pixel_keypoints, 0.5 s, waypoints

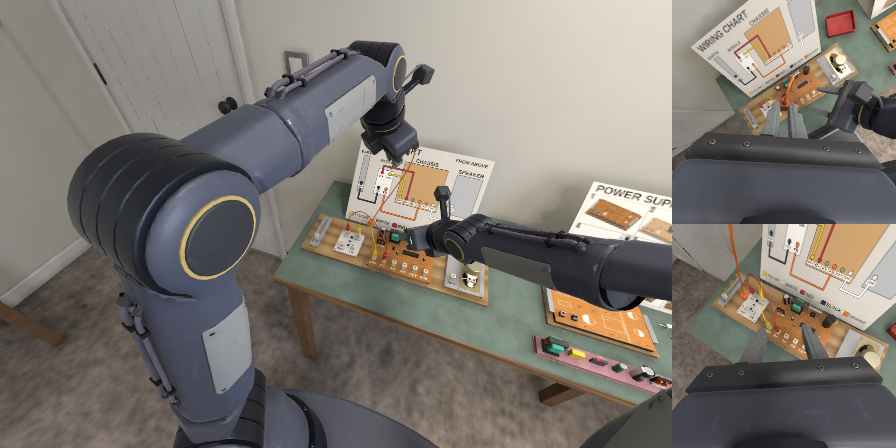R 193 24 692, -17 0 99, 97 -17 17, 50. L 121 -138 574, 32 31 90, 52 73 -44, 11. Base. Camera 735, 0 -69 -72

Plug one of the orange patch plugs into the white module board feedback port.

R593514510557515509583507508 L546343504558403508553394499 B500500500
